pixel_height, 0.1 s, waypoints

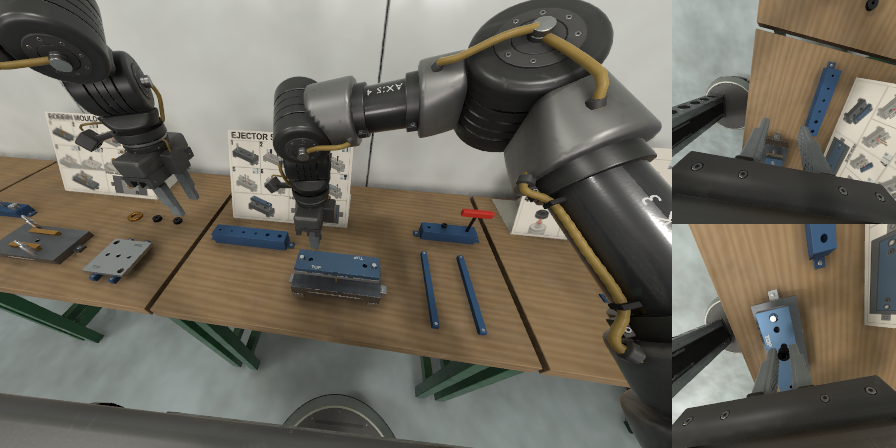R -46 398 336, 0 100 0, 14 0 99, 16. L -308 296 350, 0 100 0, 14 0 99, 40. Base. Camera 580, 0 72 70, 100 0 0

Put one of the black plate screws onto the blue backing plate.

R309244171500500500497 L184200284500499499500 B500500500
